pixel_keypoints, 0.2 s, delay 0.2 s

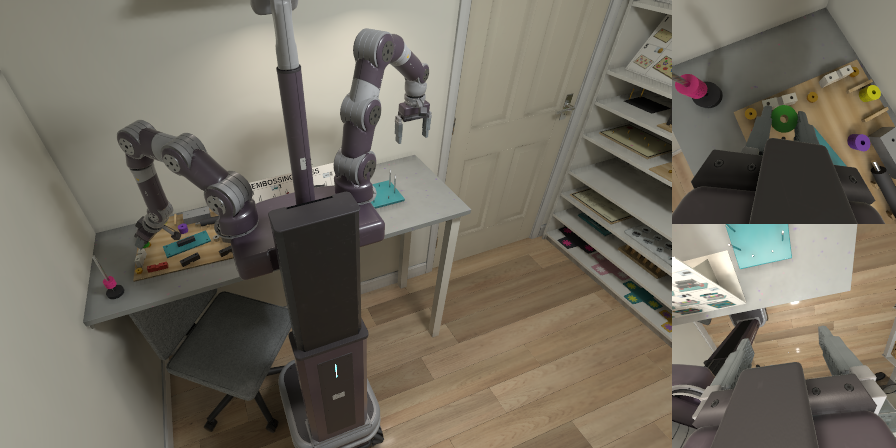R 268 -310 1437, 5 76 65, 94 -26 22, 94. L -707 63 1494, -57 48 67, 31 -63 71, 34. Base. Camera 1094, -5 -76 -65

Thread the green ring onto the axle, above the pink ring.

R577320500560373500589363500 L303494456296517448292522463 B500500500
